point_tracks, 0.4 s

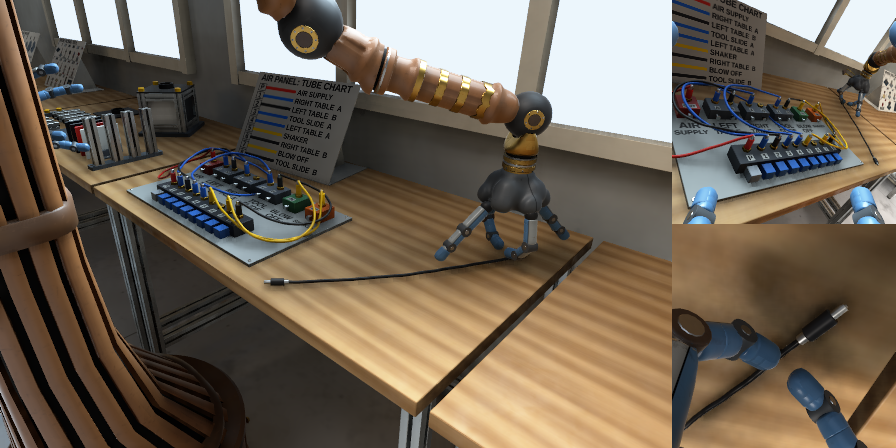R 345 57 975, 0 90 44, 30 42 -86, 16, tips 0 -18 163, 146 0 158, 0 18 163, -146 0 157. L -661 -279 1168, 98 -10 17, 5 -71 -70, 195, tips 0 110 179, 110 0 179, 0 -109 179, -109 0 179. Camera 505, 0 -90 -44
0: (511.9, 197.2, 0.923)
1: (497.3, 246.8, 0.991)
2: (507.9, 255.1, 0.960)
3: (0.000, -0.018, 0.163)
4: (0.146, 0.000, 0.158)
5: (0.000, 0.018, 0.163)
6: (-0.146, 0.000, 0.157)
10: (13.7, 112.9, 1.148)
11: (50.4, 68.9, 1.092)
12: (81.4, 145.8, 1.244)
13: (0.000, 0.110, 0.179)
14: (0.110, 0.000, 0.179)
15: (0.000, -0.109, 0.179)
16: (-0.109, 0.000, 0.179)

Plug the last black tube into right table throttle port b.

0: (510.6, 203.4, 0.927)
1: (496.3, 252.4, 0.995)
2: (506.7, 260.8, 0.965)
3: (0.000, -0.017, 0.163)
5: (0.000, 0.018, 0.162)
10: (13.8, 113.0, 1.148)
11: (50.5, 68.9, 1.092)
12: (81.5, 145.8, 1.244)
15: (0.000, -0.110, 0.179)
16: (-0.110, 0.000, 0.179)
